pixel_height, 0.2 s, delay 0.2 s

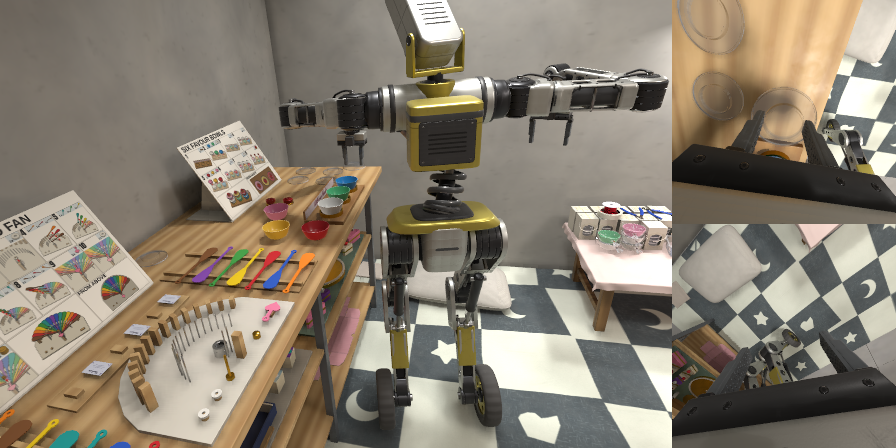R 680 386 1336, 0 100 0, 78 0 -63, 95. L 29 472 1576, 0 100 1, 95 1 -31, 53. Base. Camera 552, -4 43 90, 100 9 0

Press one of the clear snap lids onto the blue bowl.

L347165092499500500491 B500500500
